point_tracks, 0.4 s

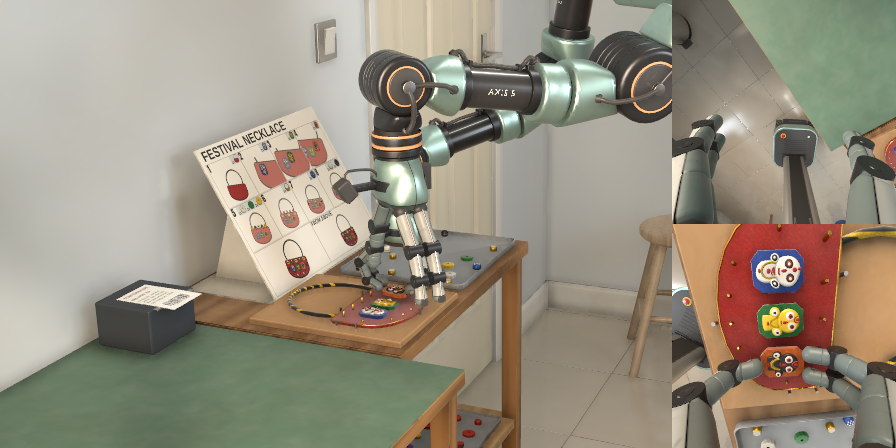R 100 115 1915, -2 95 32, -89 -17 43, 37, tips 0 -29 130, 12 25 131, -12 25 131. L 79 60 1362, 5 96 29, -41 -25 88, 126, tips 0 75 145, 12 -74 147, -12 -74 147. Base. Camera 699, -4 -96 -29
0: (396.3, 224.0, 1.877)
1: (408.8, 293.7, 1.903)
2: (378.4, 287.3, 1.927)
3: (0.000, -0.029, 0.130)
4: (0.012, 0.025, 0.131)
5: (-0.012, 0.025, 0.131)
10: (396.8, 176.7, 1.327)
11: (373.3, 255.9, 1.426)
12: (428.7, 290.3, 1.298)
13: (0.000, 0.075, 0.145)
14: (0.012, -0.074, 0.147)
15: (-0.012, -0.074, 0.147)
base: (0.000, 0.000, 0.000)

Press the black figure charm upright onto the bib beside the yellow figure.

0: (396.5, 227.1, 1.880)
1: (405.0, 295.9, 1.909)
2: (382.4, 291.1, 1.927)
3: (0.000, -0.026, 0.129)
4: (0.012, 0.023, 0.130)
5: (-0.012, 0.024, 0.130)
10: (396.7, 176.8, 1.327)
11: (373.2, 255.9, 1.426)
12: (428.6, 290.4, 1.298)
